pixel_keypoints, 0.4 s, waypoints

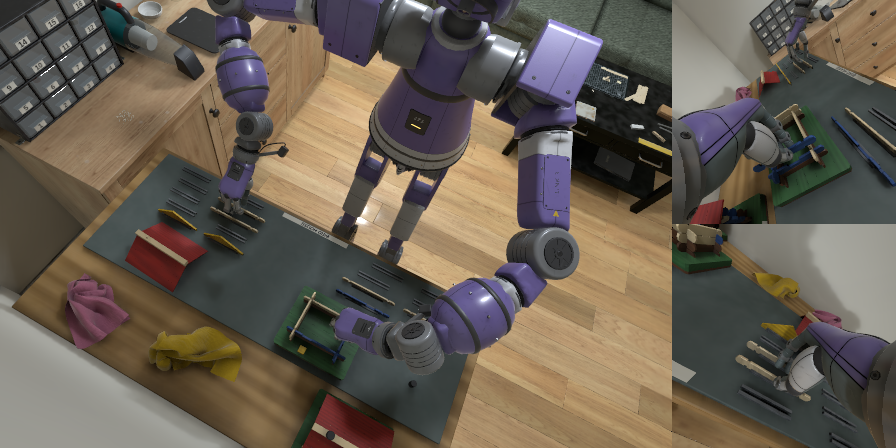R -255 -50 1046, -14 52 84, -44 73 -52, 13, tips 15 33 125, 24 61 126, 6 61 125, -10 40 66. L 28 234 859, -16 43 89, 88 47 -7, 0, tips 15 -39 124, 23 -53 126, 6 -54 125, -11 -43 55. Base. Camera 970, 11 -46 -88

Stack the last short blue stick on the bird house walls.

R401429501409463503400479499t500500500i500500500m501500501r500500500 L523640506516661505507652506t502487496i498508497m500505498r500500500 B500500500
